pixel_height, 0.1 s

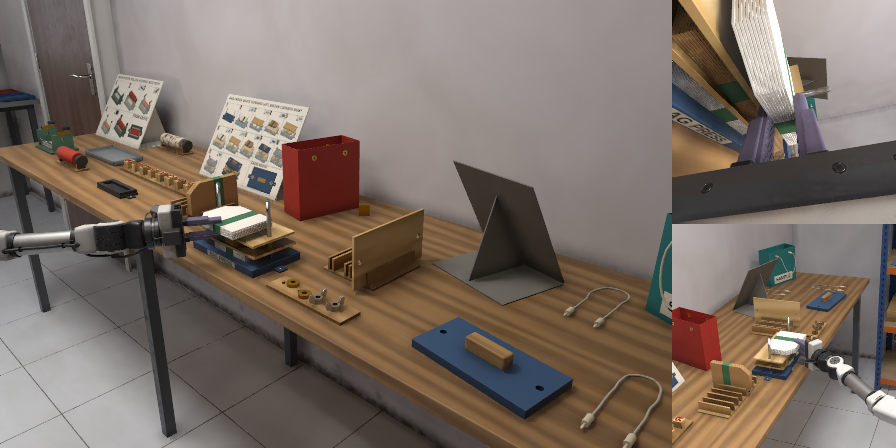R -271 459 1152, 98 -2 22, -1 -100 -1, 20. Base. Camera 550, 0 37 93, 100 1 0

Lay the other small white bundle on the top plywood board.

R215229083500500500480 B500500500
